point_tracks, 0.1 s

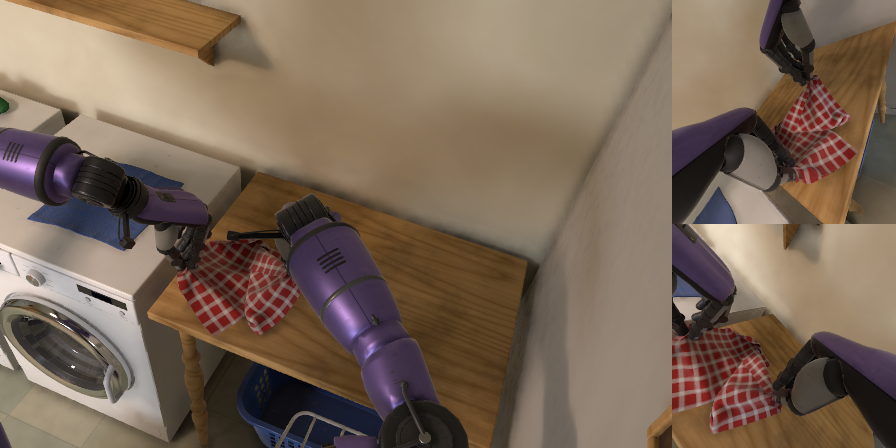R -101 99 1389, -9 71 70, 6 -70 71, 0, tips 24 71 217, 38 92 221, 8 87 218, -22 88 213, -48 92 191. L -367 89 1436, -9 70 70, -81 35 -46, 0, tips 26 -66 219, 36 -90 221, 6 -90 220, -22 -88 212, -48 -92 191. Camera 1222, 9 -70 -70
0: (294.5, 229.3, 1.305)
1: (292.1, 267.6, 1.382)
2: (293.1, 261.3, 1.396)
3: (0.024, 0.071, 0.217)
4: (0.038, 0.092, 0.221)
5: (0.008, 0.087, 0.218)
6: (-0.022, 0.088, 0.213)
7: (-0.048, 0.092, 0.191)
10: (181.8, 224.9, 1.352)
11: (182.5, 260.6, 1.431)
12: (190.0, 257.5, 1.441)
13: (0.026, -0.066, 0.219)
14: (0.036, -0.090, 0.221)
15: (0.006, -0.090, 0.220)
16: (-0.022, -0.088, 0.212)
17: (-0.048, -0.092, 0.191)

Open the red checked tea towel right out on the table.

0: (307.9, 229.4, 1.290)
1: (305.2, 267.5, 1.369)
2: (305.6, 261.0, 1.383)
3: (0.029, 0.094, 0.209)
4: (0.035, 0.074, 0.214)
5: (0.008, 0.084, 0.216)
7: (-0.048, 0.093, 0.191)
10: (183.2, 218.5, 1.340)
11: (184.1, 254.0, 1.423)
12: (192.0, 251.3, 1.431)
13: (0.029, -0.095, 0.209)
14: (0.035, -0.073, 0.214)
15: (0.007, -0.083, 0.216)
16: (-0.022, -0.088, 0.213)
